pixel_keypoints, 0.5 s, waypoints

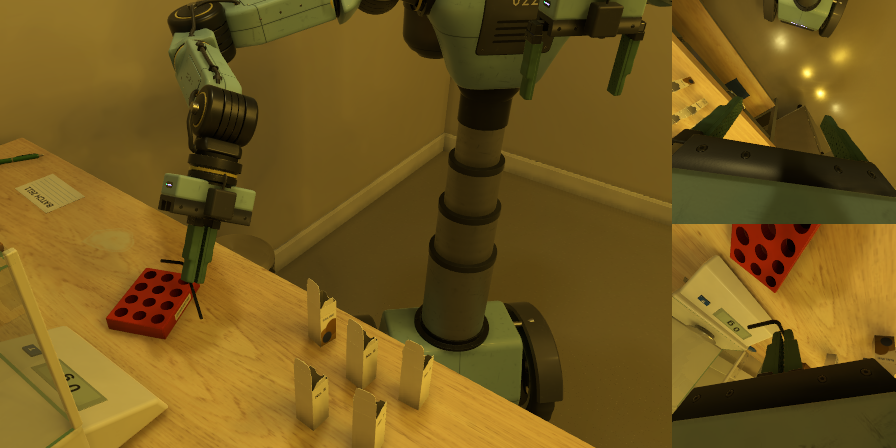R -185 64 781, -19 98 0, 76 15 63, 3. L 306 -178 777, 0 82 57, 99 -7 10, 110. Camera 604, 0 -82 -57

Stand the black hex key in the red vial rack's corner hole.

R375428496346560494356562496 L756152500
